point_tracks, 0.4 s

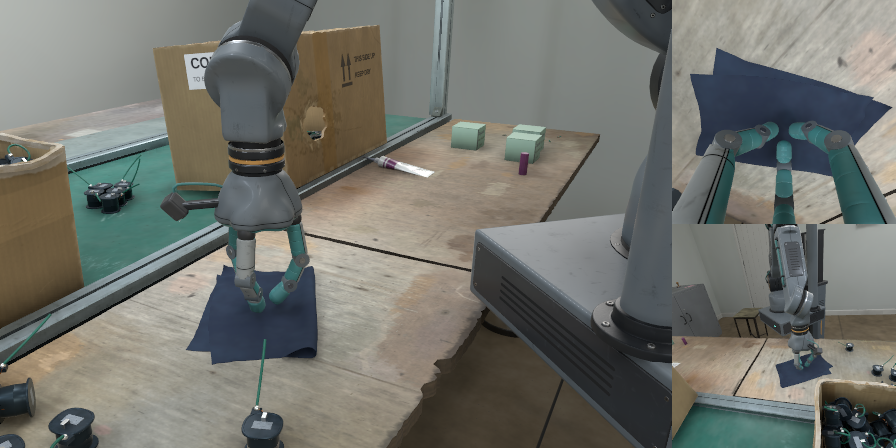R -85 80 717, 0 93 36, 25 -35 90, 15, tips 0 -16 147, 13 8 146, -13 8 147. Camera 1115, 0 -93 -36
0: (257.3, 193.7, 0.674)
1: (256.1, 299.0, 0.701)
2: (267.0, 285.4, 0.733)
3: (0.000, -0.016, 0.147)
4: (0.013, 0.008, 0.146)
5: (-0.013, 0.008, 0.147)

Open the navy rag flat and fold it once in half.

0: (232.8, 194.2, 0.616)
1: (228.1, 309.5, 0.643)
2: (249.9, 293.2, 0.677)
3: (0.000, -0.018, 0.147)
4: (0.016, 0.009, 0.146)
5: (-0.016, 0.009, 0.147)
